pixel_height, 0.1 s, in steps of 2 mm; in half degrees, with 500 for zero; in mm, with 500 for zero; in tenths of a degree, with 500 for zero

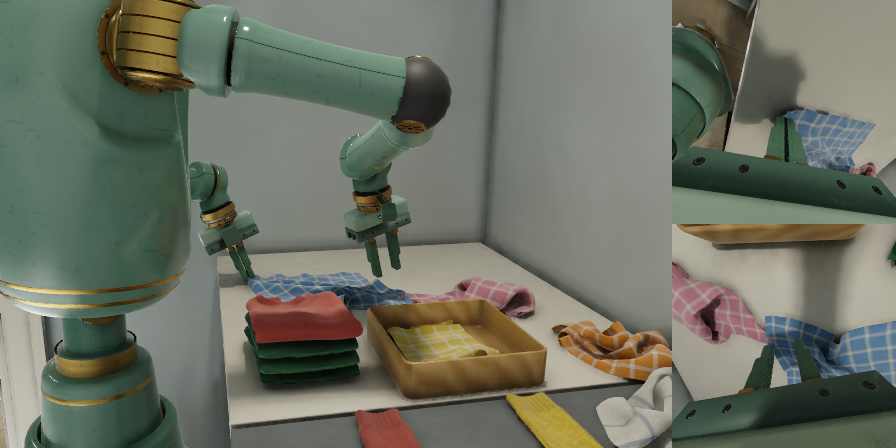R 95 342 1077, 20 97 12, -87 23 -44, 30. L -182 401 1203, 37 93 2, 87 -35 34, 2. Base. Camera 1222, 0 24 97, 100 -1 0

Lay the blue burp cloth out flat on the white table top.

R364266441498494507500 L246273411500500500498 B500500500
